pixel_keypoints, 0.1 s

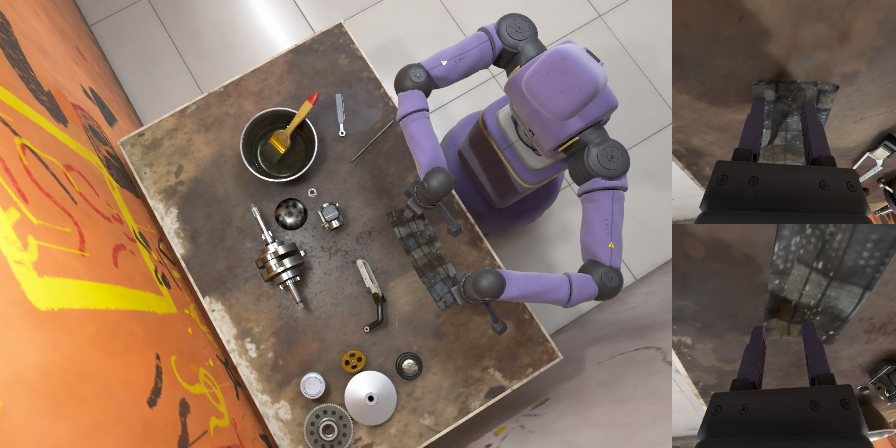R 187 -39 1186, -12 24 96, -68 68 -26, 32. L 279 161 1150, -11 24 96, -89 41 -21, 32. Camera 1185, -1 -18 -98

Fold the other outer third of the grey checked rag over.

R592451500586461500571483502 L640592500611607501630593500
